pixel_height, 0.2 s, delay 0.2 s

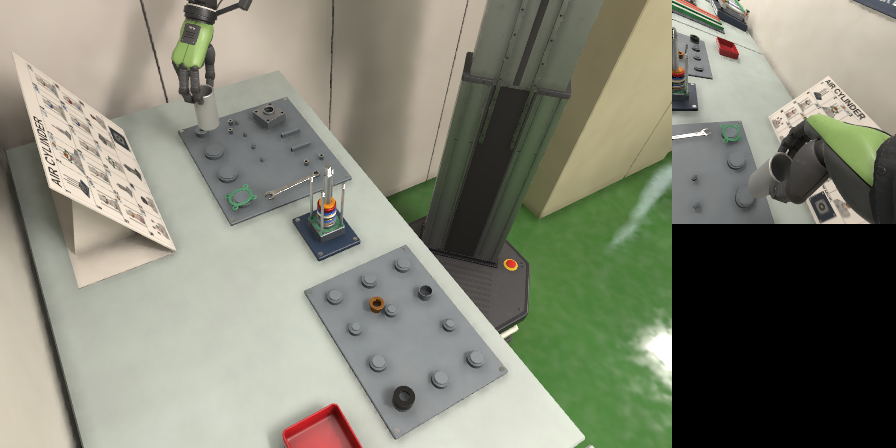R -259 699 939, 0 100 0, -34 0 -94, 40, tips 15 20 124, 24 74 125, 6 75 125, -10 42 56. Base. Camera 881, 2 77 64, 100 -3 0

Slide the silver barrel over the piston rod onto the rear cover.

R212096194496487492485t502521496i498489498m500489497r500500501 B500500500
